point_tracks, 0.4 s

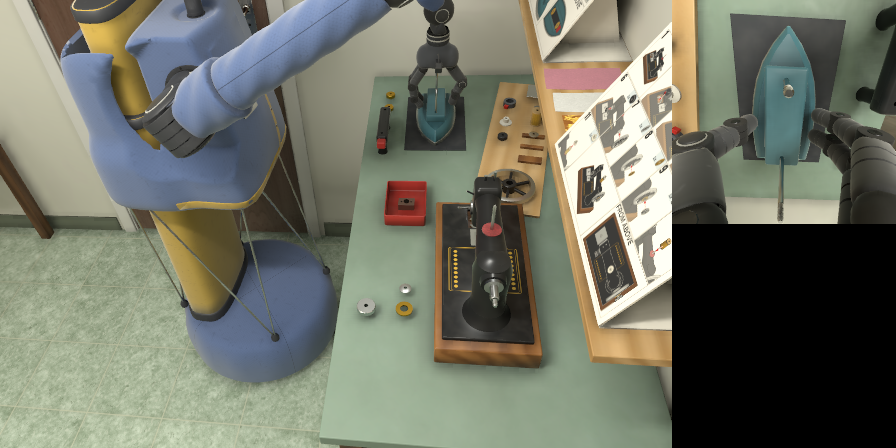R 285 -358 1672, 9 70 71, -99 -4 17, 69, tips 0 -47 176, 15 45 178, -15 45 178. Base. Camera 1801, -9 -71 -70
0: (436.3, 59.6, 1.587)
1: (451.1, 97.5, 1.664)
2: (419.3, 97.5, 1.679)
3: (0.000, -0.047, 0.176)
4: (0.015, 0.045, 0.178)
5: (-0.015, 0.045, 0.178)
base: (0.000, 0.000, 0.000)

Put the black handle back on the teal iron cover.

0: (435.4, 37.3, 1.540)
1: (450.8, 77.3, 1.617)
2: (417.8, 77.5, 1.632)
4: (0.015, 0.046, 0.178)
